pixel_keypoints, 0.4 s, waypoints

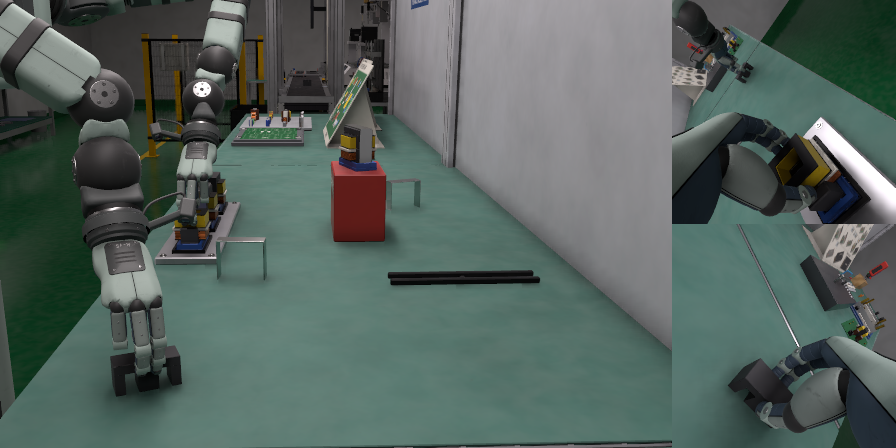R -193 133 694, -1 97 26, 41 24 -88, 25, tips 12 20 105, 20 58 106, 5 57 106, -8 34 56. L -235 -16 1121, -1 97 26, -4 -26 96, 41, tips 12 -13 104, 20 -66 105, 5 -66 105, -8 -35 47. Base. Camera 342, 1 -97 -26

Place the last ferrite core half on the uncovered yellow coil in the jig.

R302522500308685489313700511t502518494i499491498m500491497r500500498 L352351497360453505353470488t500511500i500489500m500489500r500502505 B500500500
